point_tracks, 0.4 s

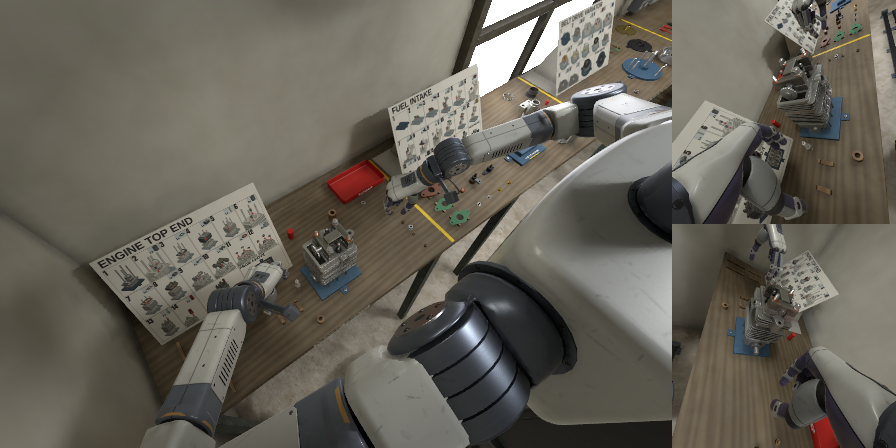R 174 -36 940, 0 54 84, -100 5 -3, 11, tips 15 28 124, 15 66 125, 7 44 75, -10 40 66, -21 39 60. L -149 171 817, 0 54 84, -22 82 -53, 81, tips 15 2 124, 24 -95 125, 6 -95 125, -10 -40 66, -21 -39 59. Base. Camera 950, 0 -54 -84
0: (403.3, 183.3, 0.839)
1: (401.4, 210.0, 0.941)
2: (390.5, 210.6, 0.940)
3: (0.015, 0.028, 0.124)
4: (0.015, 0.066, 0.125)
5: (0.007, 0.044, 0.075)
6: (-0.010, 0.040, 0.066)
7: (-0.021, 0.039, 0.060)
10: (266.5, 272.0, 0.716)
11: (268.3, 311.9, 0.790)
12: (281.2, 273.7, 0.844)
13: (0.015, 0.002, 0.124)
14: (0.024, -0.095, 0.125)
15: (0.006, -0.095, 0.125)
16: (-0.010, -0.040, 0.066)
17: (-0.021, -0.039, 0.059)
base: (0.000, 0.000, 0.000)

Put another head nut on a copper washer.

0: (418.3, 186.3, 0.921)
1: (415.1, 210.6, 1.022)
2: (405.0, 211.1, 1.021)
4: (0.015, 0.066, 0.126)
5: (0.006, 0.043, 0.074)
10: (266.5, 272.1, 0.717)
11: (268.2, 312.0, 0.791)
12: (281.1, 273.7, 0.844)
13: (0.015, 0.002, 0.125)
16: (-0.010, -0.040, 0.065)
17: (-0.021, -0.039, 0.060)
